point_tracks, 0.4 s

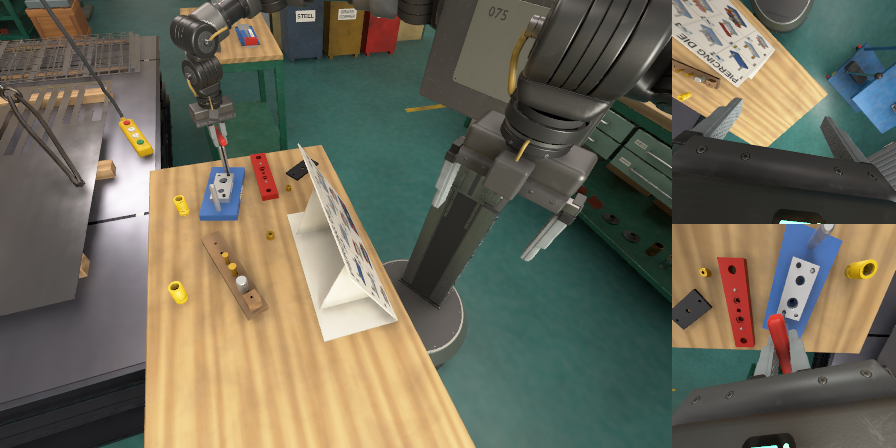R -345 -247 989, -6 65 76, -83 39 -40, 15. L 181 -3 409, -6 65 76, 74 54 -40, 110. Base. Camera 1635, 6 -65 -76
0: (209.7, 102.3, 0.898)
1: (224.6, 138.0, 0.996)
2: (213.2, 141.5, 0.982)
10: (532.4, 137.9, 0.318)
11: (534.6, 250.4, 0.383)
12: (436.7, 193.9, 0.435)
base: (0.000, 0.000, 0.000)

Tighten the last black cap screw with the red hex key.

0: (209.8, 103.2, 0.900)
1: (222.2, 139.5, 0.995)
2: (215.7, 141.5, 0.987)
10: (532.5, 138.0, 0.318)
11: (534.6, 250.5, 0.383)
12: (436.7, 193.9, 0.435)
